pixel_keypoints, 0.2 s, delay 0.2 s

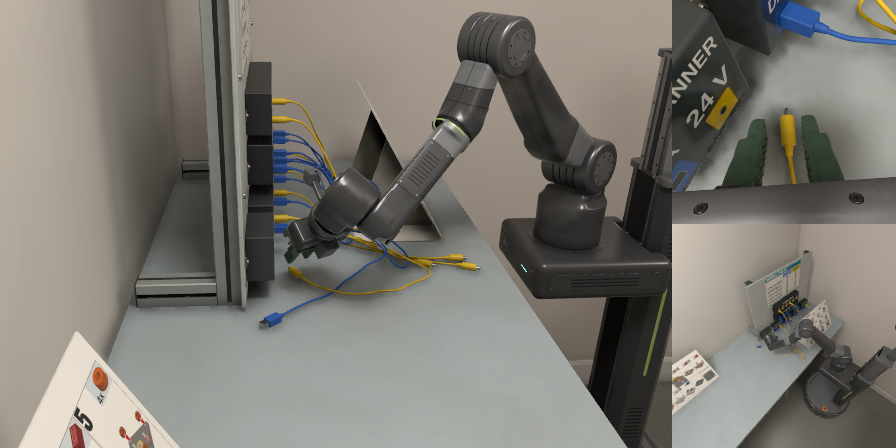R -71 56 1258, -41 46 79, 80 -23 55, 26. Base. Camera 613, 2 -92 -40

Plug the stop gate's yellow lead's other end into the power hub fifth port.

R487503503452551502472541503 B500500500
